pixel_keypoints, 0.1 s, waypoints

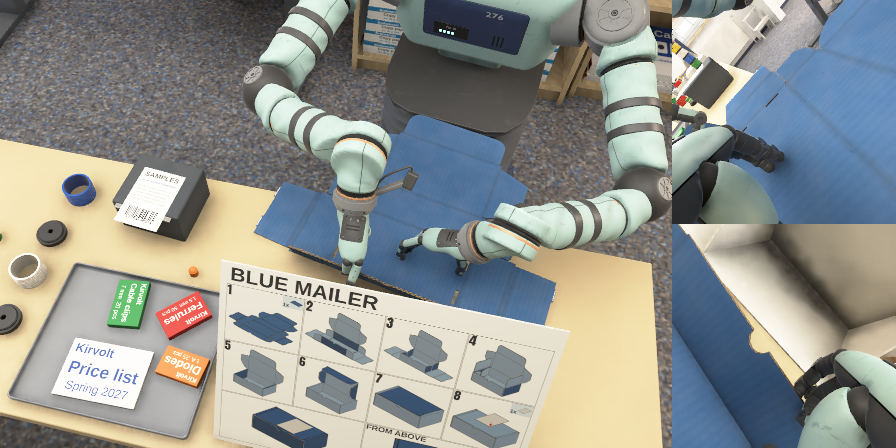R 32 61 1014, 2 42 91, -21 89 -41, 25, tips 13 13 90, 13 65 91, 5 37 62. L 164 63 1062, -4 53 84, 93 34 -17, 81, tips 13 7 103, 18 -89 104, 3 -90 105. Base. Camera 1717, 2 -54 -84

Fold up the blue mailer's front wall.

R519509499521537498517571500t500499500i500498500m501500500 L607500503623571503567541503t500498500m500506501 B501501500
